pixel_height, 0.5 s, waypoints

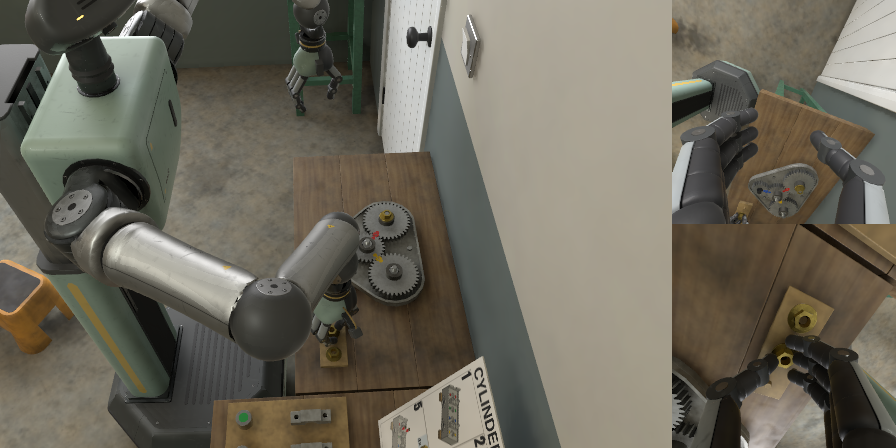R -17 1065 573, -4 100 -2, -84 -5 -54, 15, tips 0 -15 144, 23 11 145, 0 17 147, -23 10 145. L -59 901 1116, 0 100 0, 94 0 34, 60, tips 0 40 145, 23 -38 147, 0 -38 147, -23 -38 147. Base. Camera 1093, -1 78 62, 100 1 0

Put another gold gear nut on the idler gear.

R332326035500500500486t500505498i500501500m500494498r500501500 L314096193500500500499t500500500i500500500m500500500r500500500 B500500500
